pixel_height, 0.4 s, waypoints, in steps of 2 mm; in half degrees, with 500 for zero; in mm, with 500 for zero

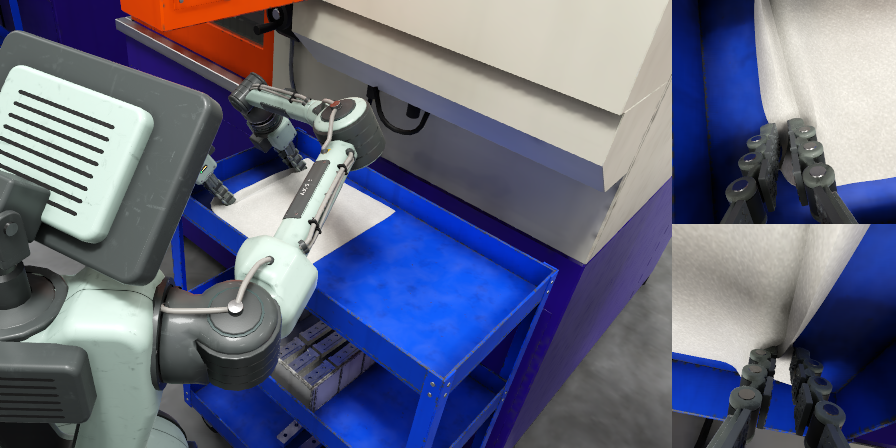R -21 699 1144, 38 84 40, -74 2 67, 13. L -157 699 1001, 39 83 40, 74 -2 -68, 10. Camera 1450, 6 60 80, 100 -10 0

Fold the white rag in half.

R298167372499500500493 L225200372498500501495
